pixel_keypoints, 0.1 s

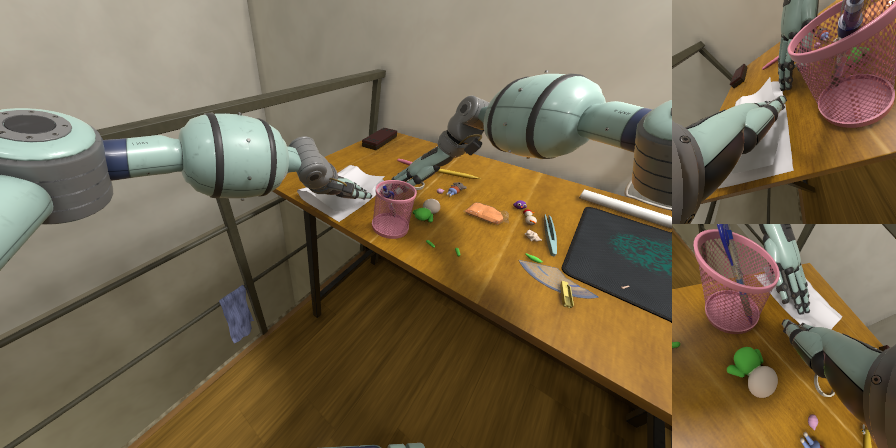R 220 -58 669, 20 82 54, -89 -8 45, 30, tips 55 104 74, 27 143 97, 4 154 101, -17 145 98. L 16 -15 656, 1 77 64, -49 56 -67, 31, tips 56 -104 75, 27 -144 97, 4 -155 100, -18 -145 97. Camera 1123, 0 -78 -62

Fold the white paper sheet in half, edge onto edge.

R584401510594468510580467501t501500500i500500500m500489511r500499501 L506427508502498511508487497t500501501i500498498m502511512r500500500
